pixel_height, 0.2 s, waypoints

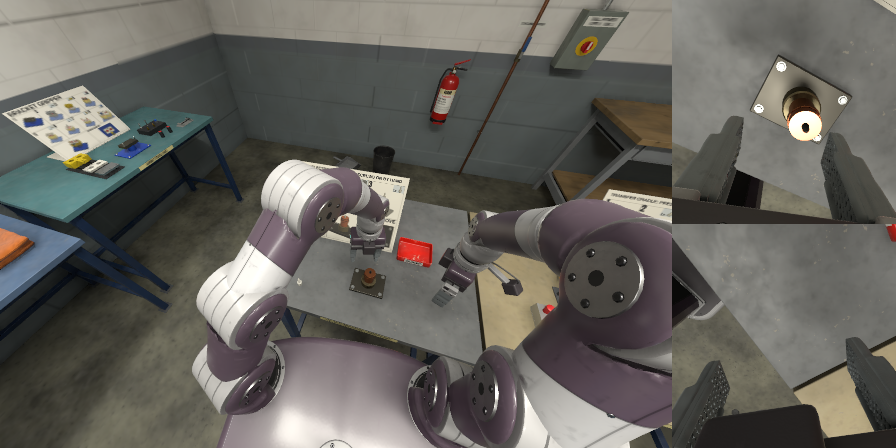R 283 538 253, 0 100 1, 62 -1 78, 94. L 89 609 385, 0 100 0, 100 0 2, 62. Base. Camera 771, 0 76 65, 100 0 0

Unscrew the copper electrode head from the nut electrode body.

R446284233 L370260154500540500500 B500500500
